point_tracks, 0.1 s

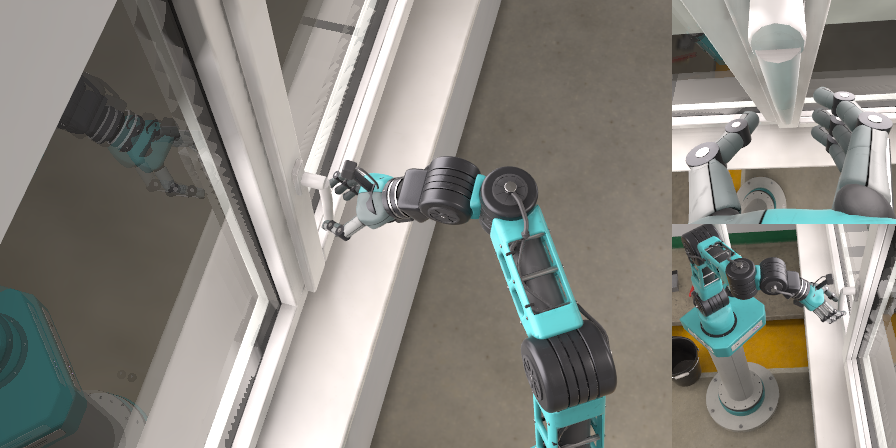R 0 -25 1517, -68 9 73, 29 -88 38, 46, tips 0 -30 122, 19 31 123, 0 31 123, -19 31 123. Camera 2709, -8 -42 -90
0: (392.4, 198.2, 1.430)
1: (328.7, 225.8, 1.505)
2: (341.3, 187.9, 1.530)
3: (0.000, -0.030, 0.122)
4: (0.019, 0.031, 0.123)
5: (0.000, 0.031, 0.123)
6: (-0.019, 0.031, 0.123)

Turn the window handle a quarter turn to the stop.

0: (386.7, 199.0, 1.436)
1: (323.7, 225.5, 1.511)
2: (335.9, 189.2, 1.535)
3: (0.000, -0.028, 0.122)
4: (0.019, 0.029, 0.123)
5: (0.000, 0.029, 0.123)
6: (-0.019, 0.029, 0.123)
